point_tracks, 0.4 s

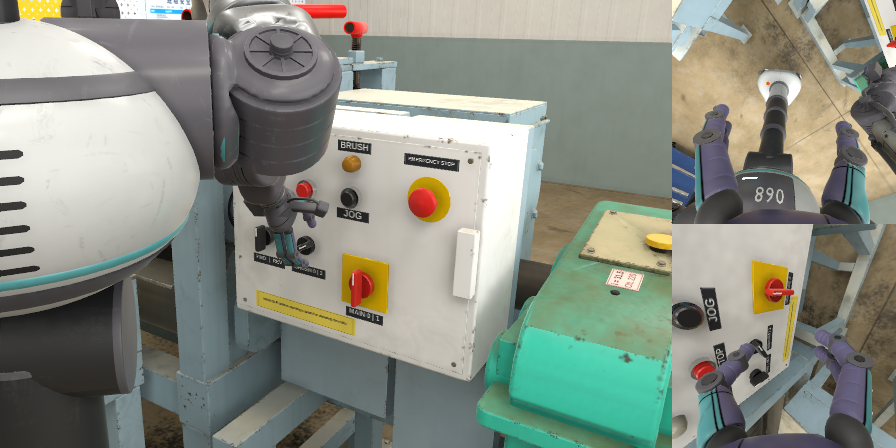R -42 23 825, 34 56 76, -25 83 -50, 50, tips 0 -31 96, 8 30 97, -8 30 97. L -255 -150 663, -2 95 30, 98 -5 21, 83, tips 0 50 96, 8 -49 97, -8 -49 97. Camera 1280, 2 -95 -30
0: (265.2, 186.0, 0.735)
1: (310.8, 218.7, 0.843)
2: (296.5, 262.9, 0.808)
3: (0.000, -0.031, 0.096)
4: (0.008, 0.030, 0.097)
5: (-0.008, 0.030, 0.097)
10: (84.9, -38.2, 0.627)
11: (146.9, 82.8, 0.674)
12: (44.9, 83.0, 0.652)
13: (0.000, 0.050, 0.096)
14: (0.008, -0.049, 0.097)
15: (-0.008, -0.049, 0.097)

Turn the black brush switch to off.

0: (253.0, 211.7, 0.747)
1: (300.0, 226.0, 0.860)
2: (296.0, 273.4, 0.830)
10: (85.1, -38.3, 0.627)
11: (147.0, 82.8, 0.674)
12: (45.1, 83.0, 0.652)
